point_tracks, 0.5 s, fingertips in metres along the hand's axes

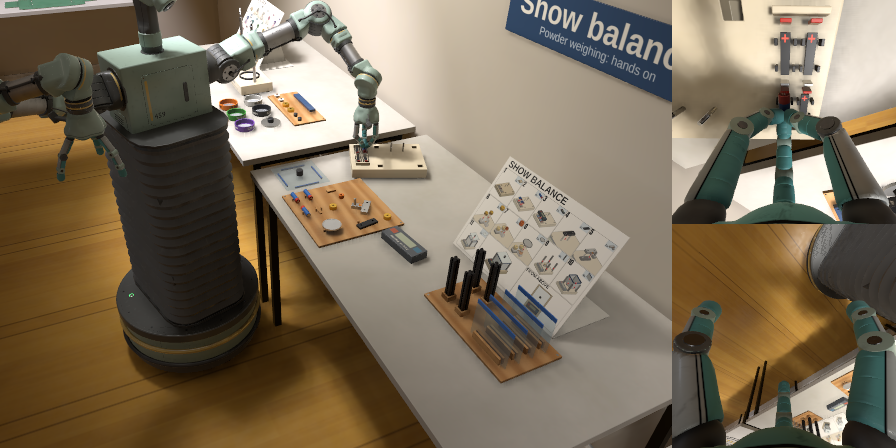R -599 -145 1443, -2 82 58, 77 -36 53, 142, tips 0 -82 147, 71 41 147, -71 41 147. L 104 -289 2091, -2 81 58, -84 30 -45, 0, tips 0 8 147, 7 -4 147, -6 -3 147. Base. Camera 1029, 2 -82 -58
0: (82.6, 120.3, 1.373)
1: (60.4, 174.9, 1.399)
2: (125.0, 155.1, 1.486)
3 thumb: (0.000, -0.082, 0.147)
4 index: (0.071, 0.041, 0.147)
5 middle: (-0.071, 0.041, 0.147)
10: (365.5, 111.8, 2.021)
11: (361.6, 143.2, 2.087)
12: (366.1, 141.9, 2.096)
13 thumb: (0.000, 0.008, 0.147)
14 index: (0.007, -0.004, 0.147)
15 middle: (-0.006, -0.003, 0.147)
base: (0.000, 0.000, 0.000)

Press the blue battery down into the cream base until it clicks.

0: (83.5, 120.4, 1.373)
1: (61.2, 175.0, 1.399)
2: (125.8, 155.3, 1.486)
10: (365.4, 109.5, 2.014)
11: (361.3, 141.3, 2.079)
12: (365.9, 140.0, 2.088)
13 thumb: (0.000, 0.003, 0.144)
14 index: (0.001, 0.000, 0.144)
15 middle: (0.001, 0.000, 0.144)
base: (0.000, 0.000, -0.001)
